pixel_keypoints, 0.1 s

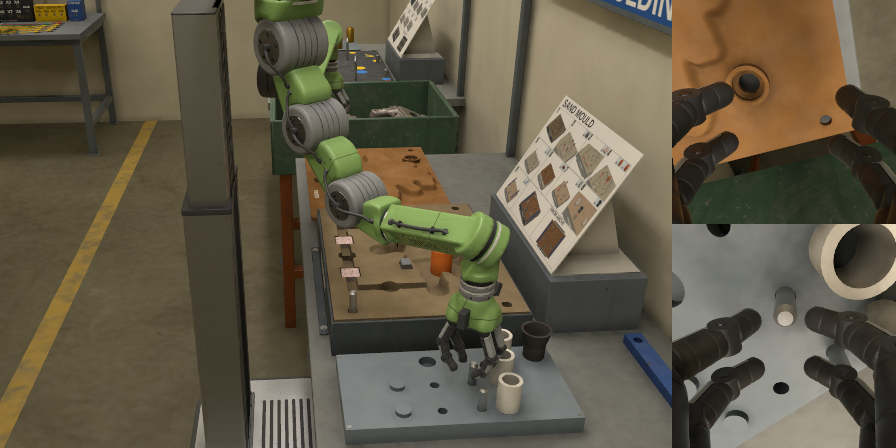R 241 253 1324, 0 90 44, 81 26 -53, 26, tips 18 -21 146, 18 21 146, -18 21 147, -18 -22 146. L -24 -337 2302, 0 90 43, -97 -11 22, 63, tips 18 39 147, 18 -39 147, -18 -39 147, -18 39 147. Base. Camera 891, 0 -90 -43

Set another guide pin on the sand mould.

R636634505618709506643725504i500500500m500500500r500500500 L491283500479338500504341500t500499500i500500500m500500500r500500500 B500500500
